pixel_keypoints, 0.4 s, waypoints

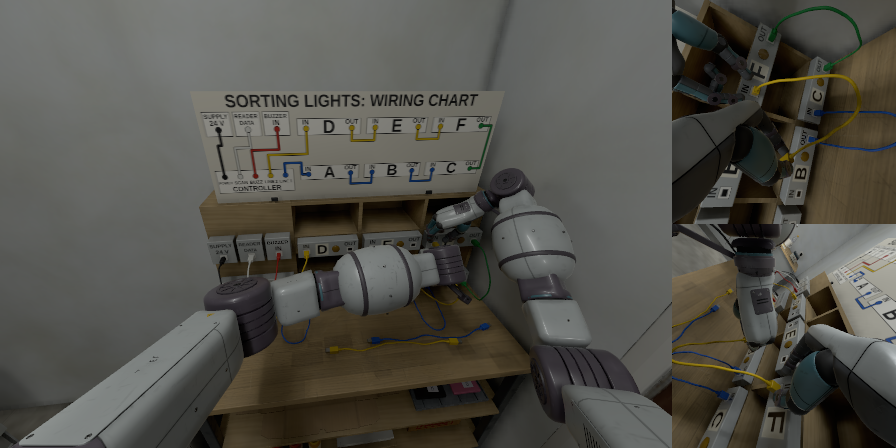R 342 48 817, -5 60 80, -100 -4 -3, 15, tips 21 34 153, 23 83 155, 9 55 93. L 236 172 808, -41 56 73, -52 51 -68, 2, tips 20 -41 153, 24 -73 155, 9 -56 79. Base. Head 0 29. Camera 694, 0 -88 -48

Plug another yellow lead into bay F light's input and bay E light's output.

R619484487608518487601518491t500499500i500500500m500500500 L599543473573573481576569472t502490497i502509497m500500499 B500500500
